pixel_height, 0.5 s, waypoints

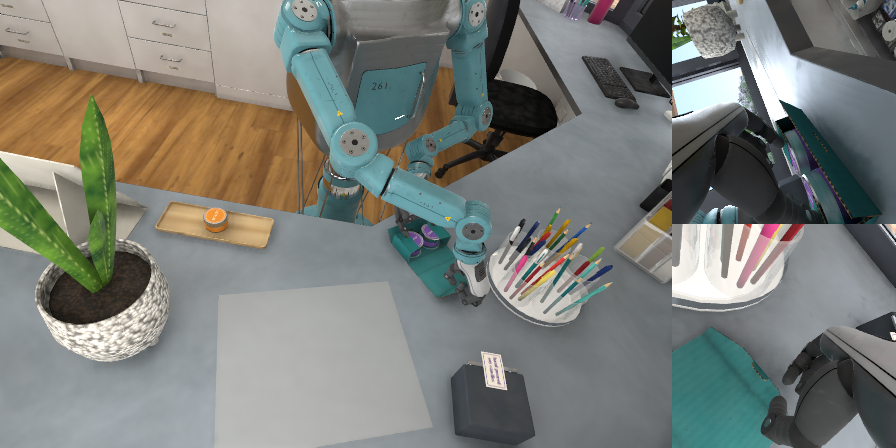R 377 743 495, -20 95 24, 61 32 -73, 8, tips 18 31 107, 18 64 107, 6 43 74. L 313 724 672, 46 49 -74, 85 0 52, 54, tips 14 0 124, 15 -94 125, 6 -44 74. Base. Camera 773, 9 74 67, 99 -12 0

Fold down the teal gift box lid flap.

R451295005499500499499t500498500i500499500m500501500 L418228040502500500501t510501500i504501501m500500500 B500500500
